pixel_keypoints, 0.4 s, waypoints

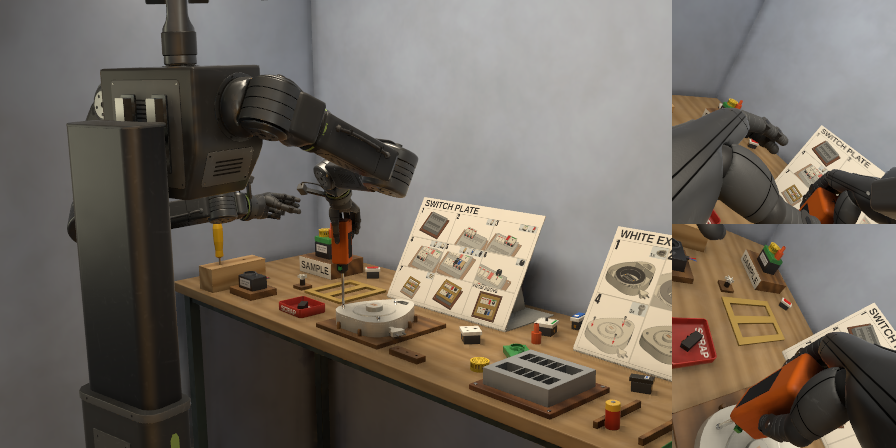R 9 33 2075, 1 98 18, 27 -18 95, 37, tips 13 19 105, 17 70 108, 3 67 106, -10 67 102, -23 69 92. L -96 -42 2051, 97 20 13, 8 26 -96, 70, tips 12 2 104, 20 -81 105, 5 -81 105, -8 -34 55, -18 -33 50. Base. Camera 669, -3 -98 -20

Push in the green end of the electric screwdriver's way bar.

R502451501501526504505521497t500528491i500499500m501480493r500497500l500501500 L411457500460481498459466502t500500500m500500500r500500499l500500500 B500500500
